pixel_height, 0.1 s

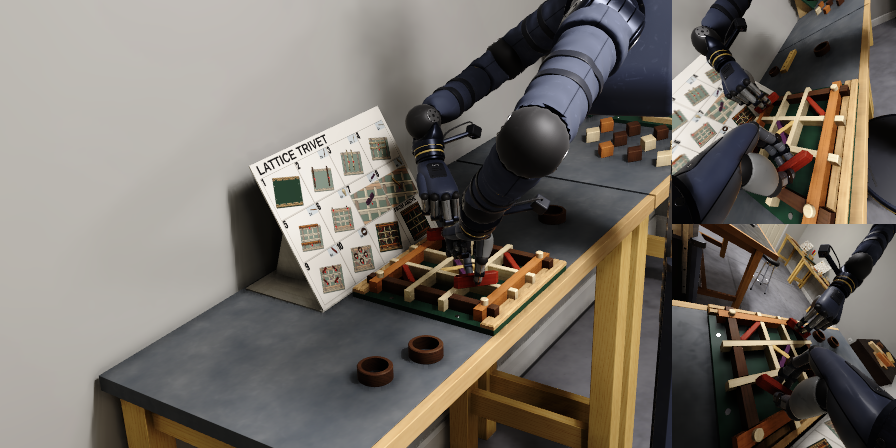R 176 792 1800, 2 100 -5, 16 -6 -99, 7, tips 15 37 124, 24 59 125, 7 59 125, -11 43 56, -22 41 51. L 207 796 1597, 0 100 6, 13 6 -99, 7, tips 15 -36 124, 24 -58 125, 6 -57 125, -10 -43 55, -22 -42 51. Base. Camera 866, -2 39 92, 100 6 0

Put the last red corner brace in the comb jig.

R446230067500500500493t502519493i499492497m499491496r500500499l501499500 L475275065500500501493t501485495i499506498m500508496r500500500l500500501 B500500500
